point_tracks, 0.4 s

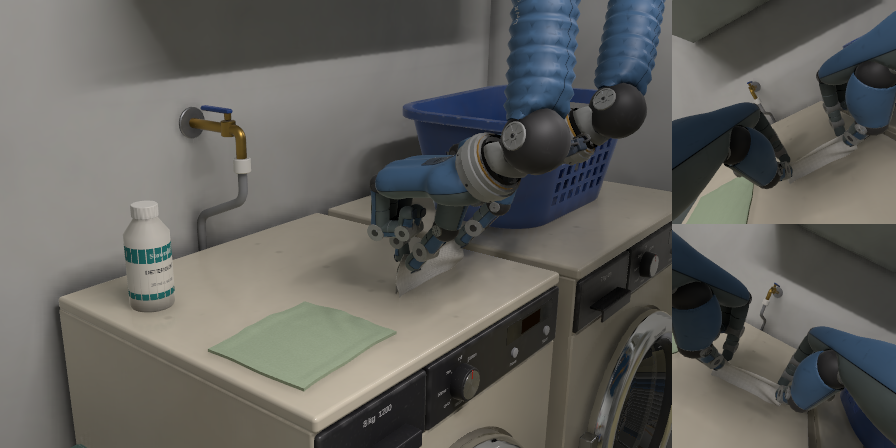R 203 9 1305, -32 87 37, -75 -48 46, 0, tips 27 63 197, 30 87 199, 11 72 102, -19 69 91. L 110 45 1191, -16 80 57, 74 48 -47, 0, tips 26 -62 198, 30 -87 200, 11 -72 103, -19 -68 92. Camera 473, -1 -95 -30
0: (485.6, 163.7, 1.260)
1: (462.1, 231.4, 1.300)
2: (452.2, 225.6, 1.310)
3: (0.027, 0.063, 0.197)
4: (0.030, 0.087, 0.199)
5: (0.011, 0.072, 0.102)
6: (-0.019, 0.069, 0.091)
10: (424.6, 186.8, 1.122)
11: (412.4, 255.7, 1.186)
12: (402.1, 249.1, 1.196)
13: (0.026, -0.062, 0.198)
14: (0.030, -0.087, 0.200)
15: (0.011, -0.072, 0.103)
16: (-0.019, -0.068, 0.092)

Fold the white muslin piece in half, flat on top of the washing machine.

0: (521.7, 191.6, 1.230)
1: (481.9, 250.9, 1.282)
2: (473.0, 242.7, 1.289)
3: (0.028, 0.072, 0.195)
4: (0.031, 0.080, 0.197)
6: (-0.019, 0.069, 0.090)
10: (462.4, 220.3, 1.094)
11: (432.8, 278.3, 1.171)
12: (423.4, 269.1, 1.178)
13: (0.027, -0.071, 0.195)
14: (0.031, -0.078, 0.197)
15: (0.011, -0.072, 0.101)
16: (-0.019, -0.068, 0.091)
